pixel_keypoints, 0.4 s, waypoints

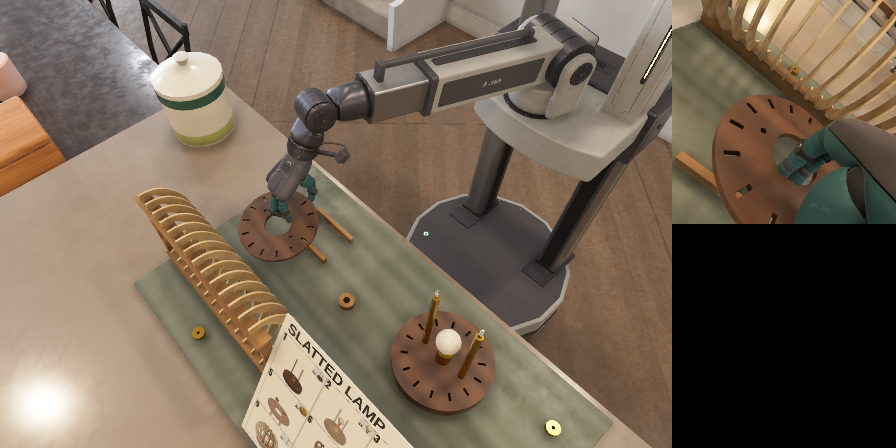R -83 -37 1084, 15 51 85, -75 62 -24, 53, tips 15 13 122, 23 80 123, 7 81 123, -8 28 65, -17 31 57. Base. Camera 1889, -5 -58 -81

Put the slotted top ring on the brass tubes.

R495378365510432377487456371t502525495i499486499m499486497r500500499l501500501 B500500500
